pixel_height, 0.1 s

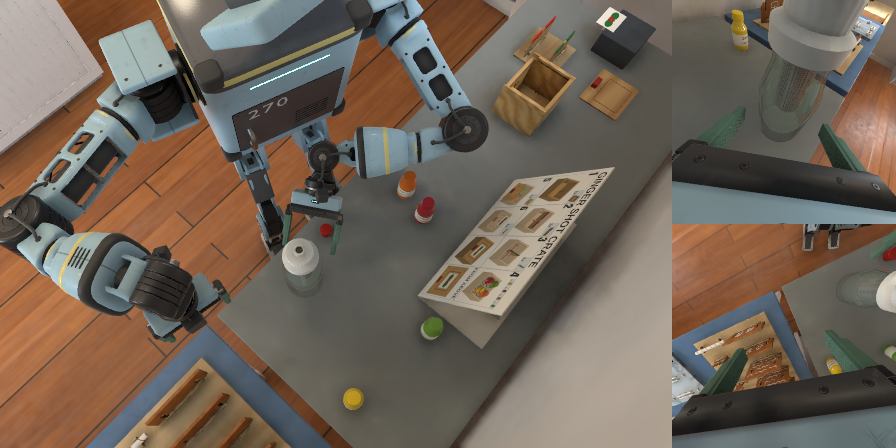R -253 927 181, 0 100 0, 80 0 60, 108. L -61 1115 386, -17 55 -82, -98 0 20, 102. Base. Camera 1219, 0 93 37, 100 0 0

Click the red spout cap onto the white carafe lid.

R197316292 L311240102515502496495 B500500500
